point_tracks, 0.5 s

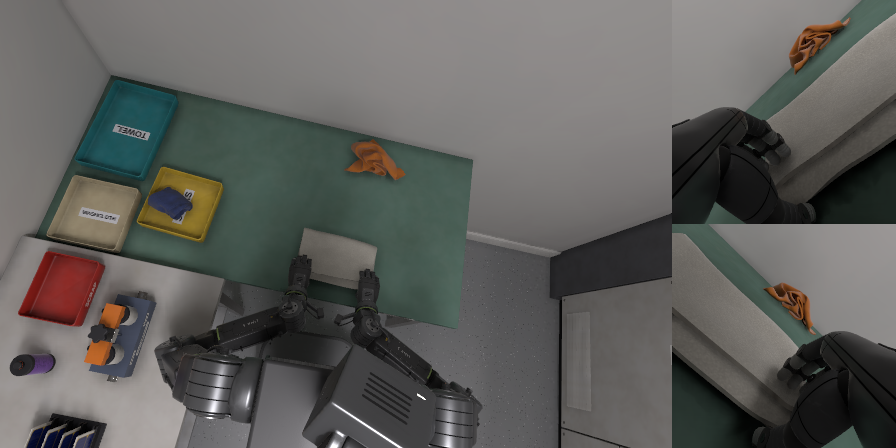R 78 187 1207, -5 -4 100, 19 -98 -3, 46, tips 13 10 104, 17 69 105, 3 69 105, -11 69 102, -23 70 92. L -96 147 1199, -5 -4 100, -18 98 3, 46, tips 13 -10 104, 17 -69 105, 3 -69 105, -10 -69 102, -23 -71 91. Base. Camera 1213, 11 -30 -95
0: (364.8, 290.6, 1.087)
1: (357.9, 292.6, 1.208)
2: (361.8, 272.2, 1.206)
3: (0.013, 0.010, 0.104)
4: (0.017, 0.069, 0.105)
5: (0.003, 0.069, 0.105)
6: (-0.011, 0.069, 0.102)
7: (-0.023, 0.070, 0.092)
10: (303.0, 276.7, 1.080)
11: (302.4, 280.1, 1.200)
12: (306.2, 259.4, 1.198)
13: (0.013, -0.010, 0.104)
14: (0.017, -0.069, 0.105)
15: (0.003, -0.069, 0.105)
16: (-0.010, -0.069, 0.102)
17: (-0.023, -0.071, 0.091)
base: (0.000, 0.000, 0.000)

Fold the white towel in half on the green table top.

0: (364.8, 290.3, 1.090)
1: (358.9, 287.4, 1.211)
2: (361.5, 274.2, 1.208)
3: (0.014, 0.029, 0.101)
4: (0.017, 0.058, 0.104)
5: (0.004, 0.062, 0.104)
6: (-0.011, 0.060, 0.102)
7: (-0.023, 0.062, 0.092)
10: (302.6, 278.1, 1.081)
11: (302.6, 278.3, 1.204)
12: (306.4, 257.9, 1.197)
